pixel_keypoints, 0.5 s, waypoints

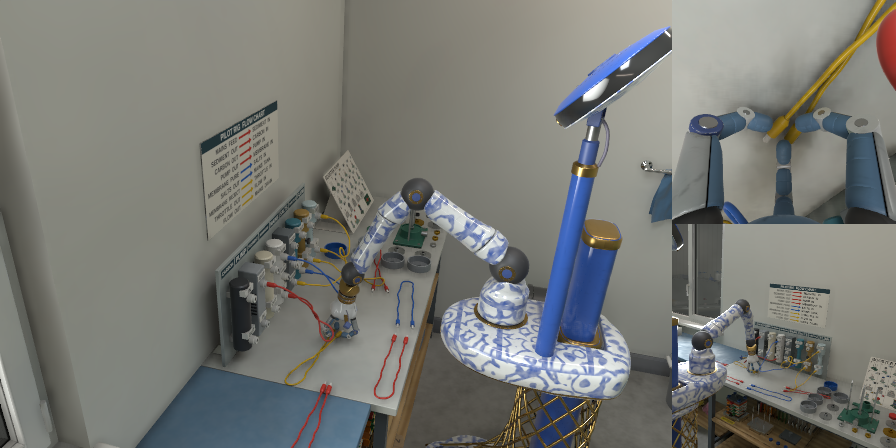R 4 367 1900, -20 84 50, -89 -36 26, 29, tips 0 -23 133, 19 11 132, -19 11 133. Base. Camera 1158, 2 -90 -43

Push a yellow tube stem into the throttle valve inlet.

R505621499509667500495655507t500500500i501500500m499500500 B500499500
